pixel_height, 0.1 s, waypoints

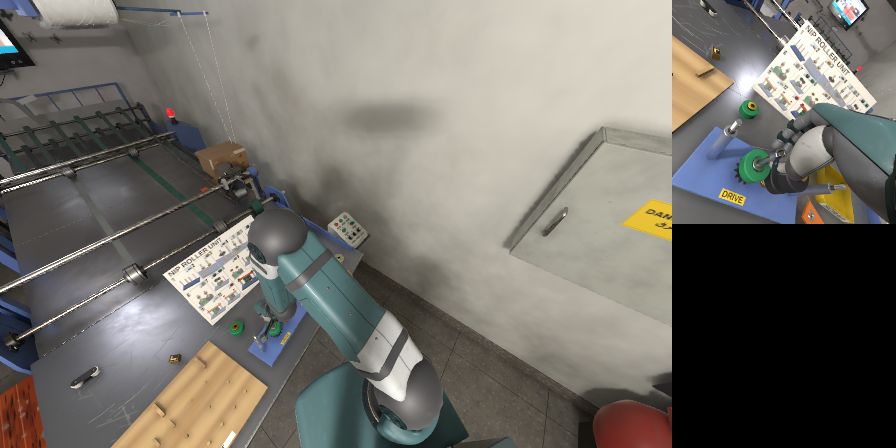R -252 835 361, 0 100 0, -79 0 61, 12, tips 14 31 124, 23 57 125, 6 60 126. Base. Camera 993, 0 69 72, 100 0 0

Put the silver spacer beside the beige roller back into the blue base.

R270321126500501500489t502515496i499494498m499491496 B500500500
